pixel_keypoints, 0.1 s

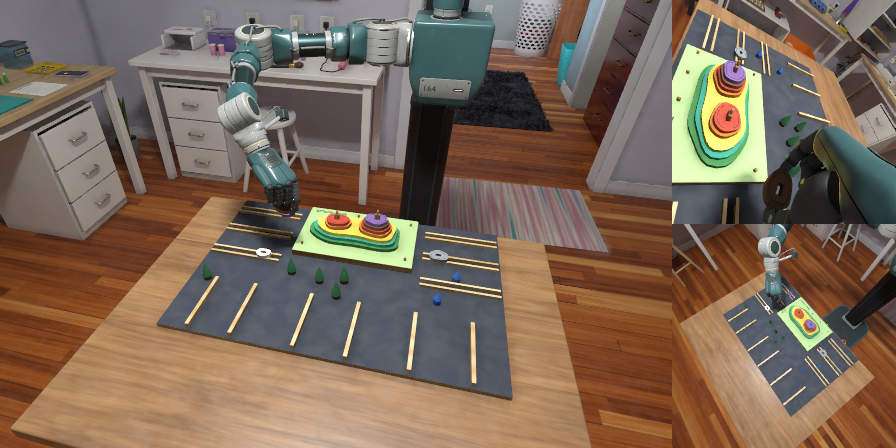R -119 -41 967, 0 80 60, 73 41 -55, 25, tips 15 20 124, 15 74 125, 6 44 65, -10 41 58, -21 41 53. Camera 667, 0 -80 -60

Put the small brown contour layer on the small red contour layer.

R455401504454467499464474511t501507499i501493499m500500500r500500500l500500500
